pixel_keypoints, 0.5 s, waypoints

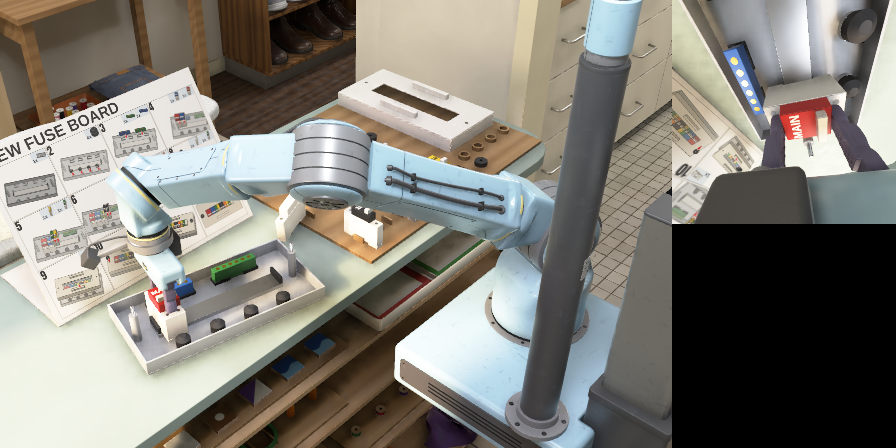R -283 101 1347, 0 81 59, 54 49 -68, 44. Base. Camera 948, -1 -81 -59

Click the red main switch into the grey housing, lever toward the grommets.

R312503500315580498329608502 B500500500
